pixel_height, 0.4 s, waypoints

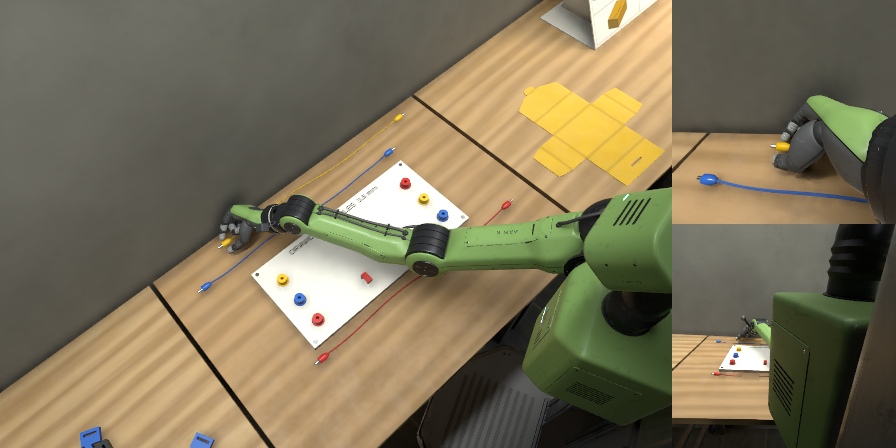R -326 1088 598, -59 72 -37, -57 -5 82, 13, tips 15 27 124, 15 67 126, 7 44 74, -10 40 66. Base. Camera 1104, -6 86 50, 100 6 0

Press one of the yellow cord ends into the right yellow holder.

R227240013500500500496t499503500i500495500m500500500r500500500 B500500500
